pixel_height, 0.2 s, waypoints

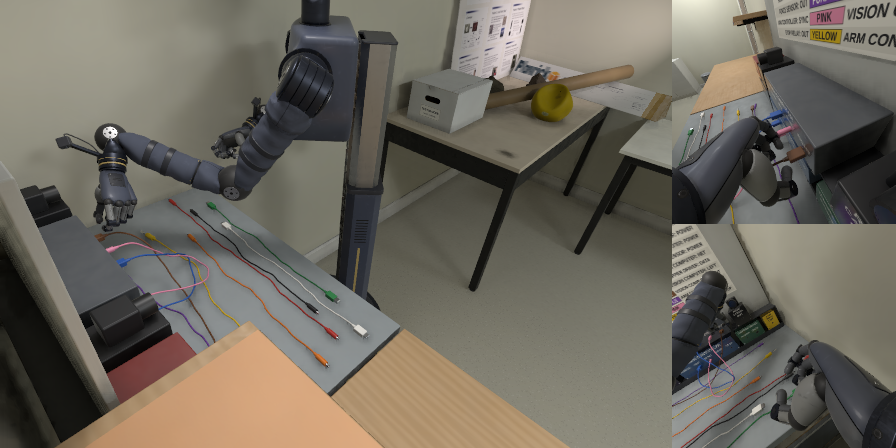R -313 625 1180, 4 50 -86, -100 0 -5, 13, tips 17 27 107, 17 67 108, 6 43 74, -10 40 66, -21 39 59. L -519 606 766, -29 89 -35, -68 7 73, 15, tips 17 -26 107, 17 -68 108, 7 -44 74, -10 -40 66, -21 -39 60. Base. Camera 786, 4 59 81, 100 -6 0

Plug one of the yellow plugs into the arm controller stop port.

R227159161t500500500i500500500m500501499r500500500l500500500 L104221184501515501501t501501500i500501500m500500500r500500500l500500500 B500500500
